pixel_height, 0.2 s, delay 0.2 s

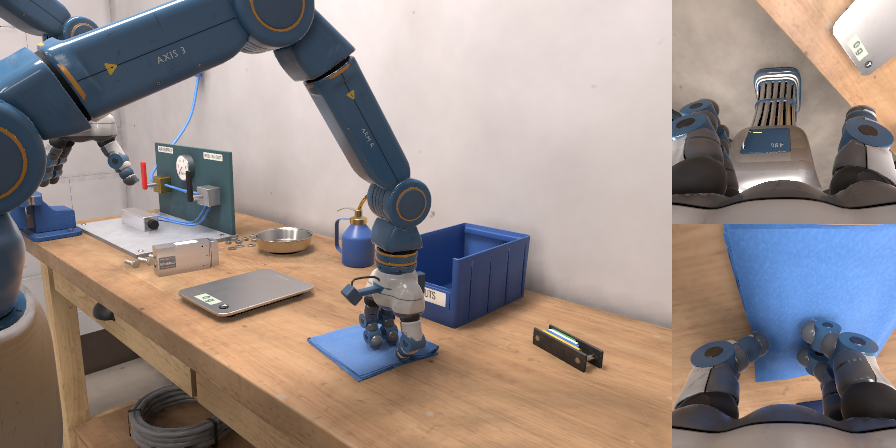R 85 360 772, -1 100 3, -48 -3 88, 27, tips 0 -25 114, 15 24 117, -15 25 117. L -424 129 938, 0 100 0, 100 0 -4, 115, tips 0 72 116, 15 -71 117, -15 -71 117. Camera 385, 0 23 97, 100 0 0

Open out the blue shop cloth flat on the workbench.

R392341022500500501473t500515493i500486494m500486494 L087173256
